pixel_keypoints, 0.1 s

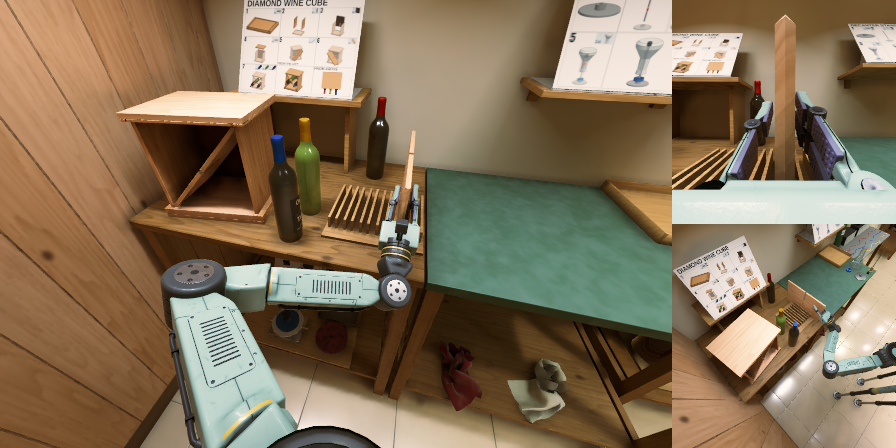R 171 -73 628, 24 -88 42, 96 17 -21, 28. Base. Camera 507, 0 -78 -63

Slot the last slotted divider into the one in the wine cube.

R561520499564453494572455504 B500500500
